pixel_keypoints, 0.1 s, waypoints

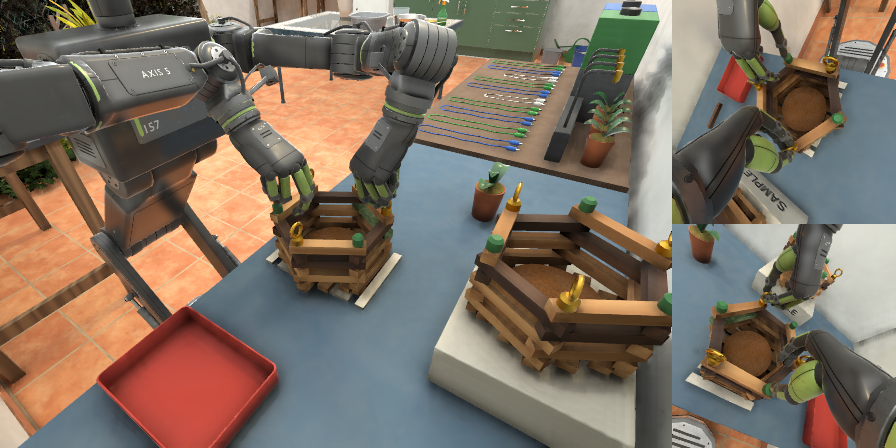R -81 -39 592, 2 78 62, 83 33 -44, 34, tips 15 23 125, 24 71 126, 6 72 125, -10 40 66, -21 39 60. L 82 -48 588, 33 64 69, 85 -53 9, 2, tips 15 -37 124, 23 -53 125, 7 -54 125, -10 -40 63, -21 -39 57. Base. Camera 482, -3 -78 -62

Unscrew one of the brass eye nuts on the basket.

R442370511438461511465477507t501496500i500500500m500500500r500500499l500500500 L535373485552451502546460498t502482493i498509496m498511494r500500497l501500498 B500500500
